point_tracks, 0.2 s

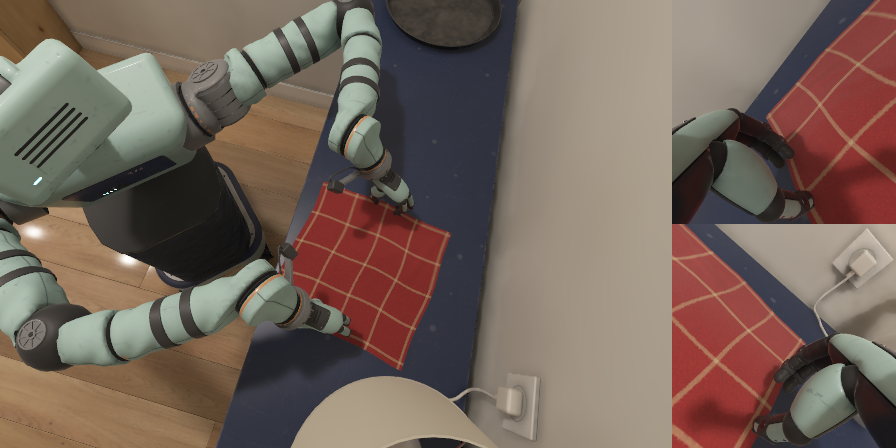R -16 171 654, -1 28 96, 91 41 -11, 34, tips 13 16 105, 18 63 105, 4 62 105. L 106 -39 743, -5 34 94, -91 -39 9, 34, tips 12 -16 104, 18 -62 105, 3 -63 105. Camera 1525, 4 -34 -94
0: (325.4, 314.3, 0.538)
1: (313.1, 309.8, 0.657)
2: (339.8, 322.7, 0.651)
3: (0.013, 0.016, 0.105)
4: (0.018, 0.063, 0.105)
5: (0.004, 0.062, 0.105)
10: (398.2, 178.4, 0.630)
11: (374.0, 199.5, 0.746)
12: (397.9, 209.5, 0.741)
13: (0.012, -0.016, 0.104)
14: (0.018, -0.062, 0.105)
15: (0.003, -0.063, 0.105)

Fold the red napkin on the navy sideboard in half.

0: (335.3, 321.5, 0.539)
1: (322.9, 315.1, 0.658)
2: (349.4, 328.2, 0.651)
3: (0.013, 0.015, 0.105)
4: (0.018, 0.062, 0.105)
5: (0.004, 0.063, 0.105)
10: (398.1, 178.3, 0.631)
11: (373.9, 199.5, 0.746)
12: (397.7, 209.4, 0.741)
14: (0.018, -0.063, 0.105)
15: (0.004, -0.062, 0.106)
